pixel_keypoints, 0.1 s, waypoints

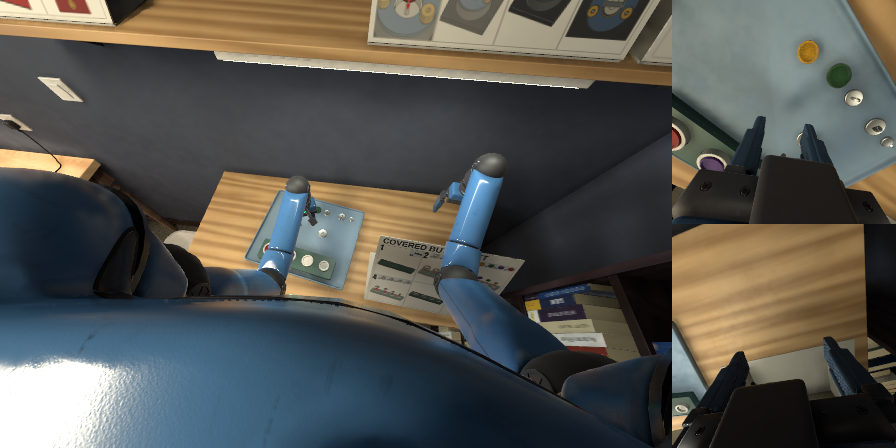R 403 -46 786, 0 45 89, 97 22 -11, 94. L -122 -16 919, 0 45 89, 95 -29 15, 45. Base. Camera 892, 0 -45 -89

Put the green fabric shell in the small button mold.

R631449500 L471462520481481520467490517 B500500500
